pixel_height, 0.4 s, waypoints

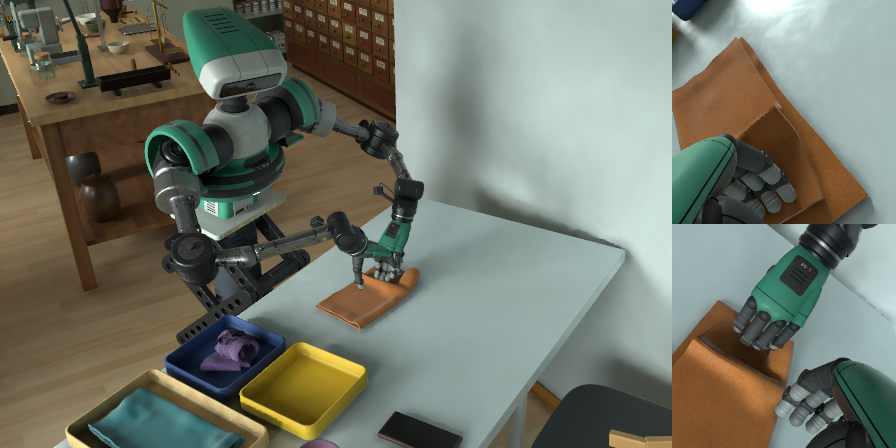R 29 977 1526, 0 100 1, 70 -1 71, 49, tips 15 15 124, 21 79 125, 4 79 125, -13 80 121, -27 81 109. L 100 1049 1709, 19 97 18, 68 -26 69, 30, tips 15 -24 124, 21 -69 125, 4 -69 125, -12 -70 122, -28 -72 109. Base. Camera 1075, -3 47 88, 100 6 0

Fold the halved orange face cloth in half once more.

R369278099500500500499t500500500i500500500m500500500r500499500l500500500 L392263026500500500501t500500500i500499501m500500500r500500500l500500500 B500500500
